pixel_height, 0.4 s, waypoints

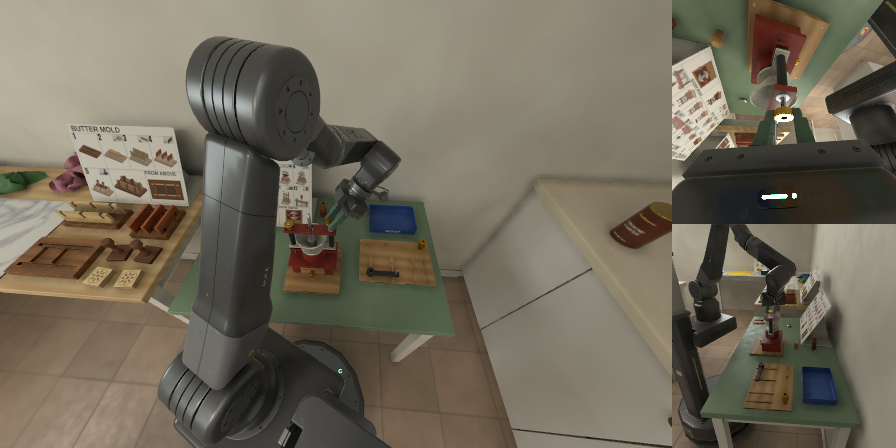R -14 512 432, -57 81 -16, 28 0 -96, 26. Base. Head -61 50. Camera 775, 0 77 64, 100 0 0

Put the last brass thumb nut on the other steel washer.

R330221263500500500474 B500500500
